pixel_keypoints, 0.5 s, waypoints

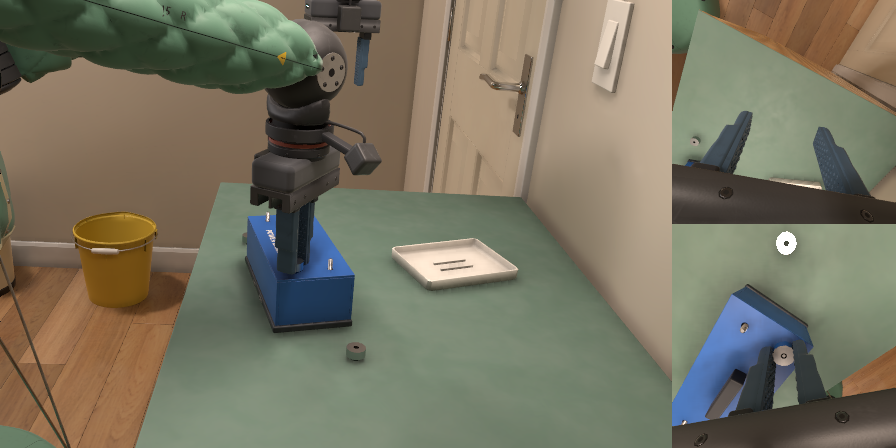R -46 36 787, -7 93 37, -44 31 -84, 19. L 3 -234 1147, -7 92 38, 96 -4 29, 60. Camera 416, 7 -92 -38

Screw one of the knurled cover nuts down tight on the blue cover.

R462390500462543490451552511 L507163500
